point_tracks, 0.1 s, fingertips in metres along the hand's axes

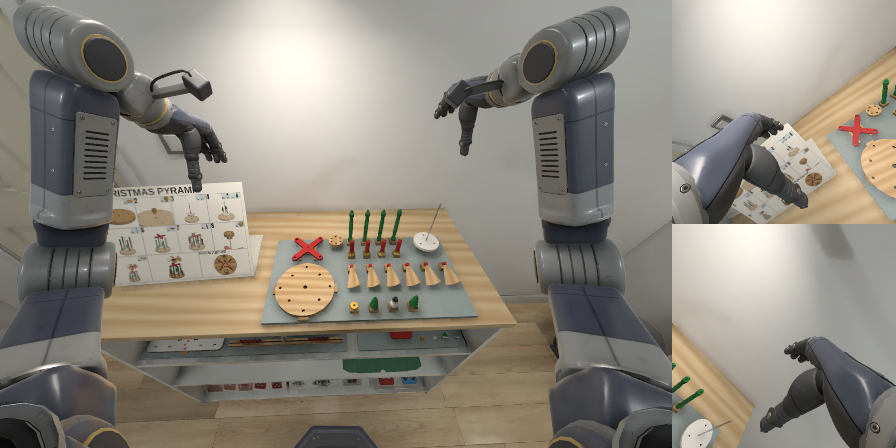R 254 -205 491, 15 41 90, -23 -87 43, 96, tips 15 -12 123, 21 106 124, 4 106 125, -13 107 122, -28 104 102. L -263 -112 467, 0 74 67, -1 67 -74, 96, tips 15 12 123, 21 -106 124, 4 -106 125, -13 -107 122, -28 -104 102. Base. Camera 617, 0 -74 -67
0: (473.1, 74.5, 0.383)
1: (463.5, 148.8, 0.466)
2: (439.4, 112.2, 0.517)
3 thumb: (0.015, -0.012, 0.123)
4 index: (0.021, 0.106, 0.124)
5 middle: (0.004, 0.106, 0.125)
6 ring: (-0.013, 0.107, 0.122)
7 little: (-0.028, 0.104, 0.102)
10: (182.6, 106.5, 0.387)
11: (195.9, 184.3, 0.424)
12: (219.7, 156.8, 0.510)
13 thumb: (0.015, 0.012, 0.123)
14 index: (0.021, -0.106, 0.124)
15 middle: (0.004, -0.106, 0.125)
16 ring: (-0.013, -0.107, 0.122)
17 little: (-0.028, -0.104, 0.102)
base: (0.000, 0.000, 0.000)

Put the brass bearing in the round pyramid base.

0: (484.8, 96.1, 0.412)
1: (472.4, 166.3, 0.482)
2: (448.0, 133.3, 0.544)
10: (182.5, 106.2, 0.386)
11: (195.8, 184.1, 0.424)
12: (219.7, 156.6, 0.510)
